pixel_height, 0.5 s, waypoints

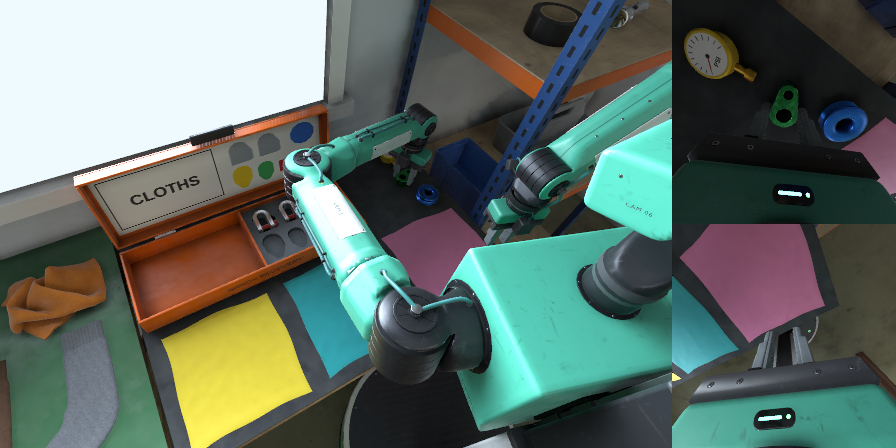R 406 675 478, 0 100 0, 98 0 19, 27. L 256 817 800, 0 100 0, 78 0 -63, 39. Base. Camera 842, 5 80 60, 100 -6 0

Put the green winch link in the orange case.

R496238167500500500500 L405166068500500500494
